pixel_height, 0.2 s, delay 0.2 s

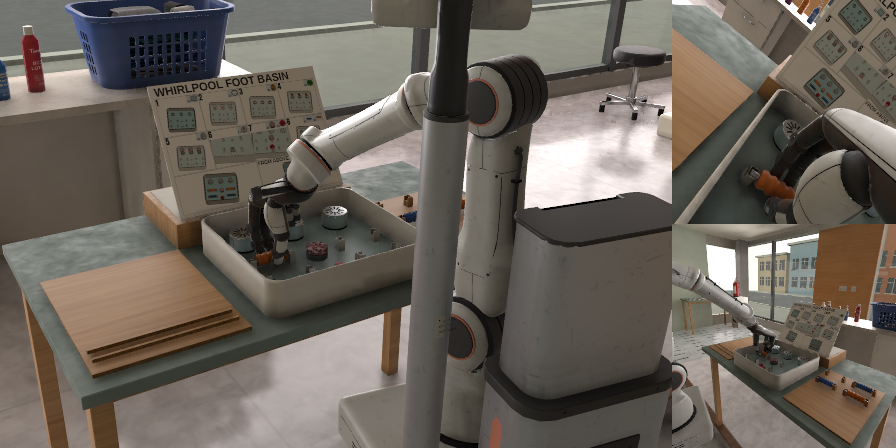R -119 709 1391, 0 100 4, -54 -4 84, 21, tips 21 45 176, 34 87 178, 9 87 178, -14 61 79, -31 60 72. Base. Camera 754, 1 42 91, 100 -2 0

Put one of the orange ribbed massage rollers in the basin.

R271255039500500500485t500513497i499494498m500493497r500500500l501500500
